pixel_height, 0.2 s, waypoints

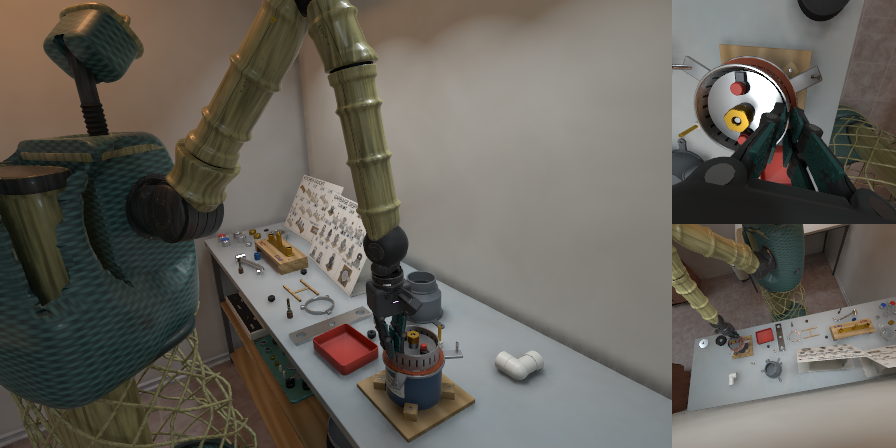R 83 513 700, 3 100 2, -96 3 -29, 9. Base. Camera 667, -2 32 95, 100 7 0

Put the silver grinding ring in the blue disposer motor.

R391342154500500500515 B500500500
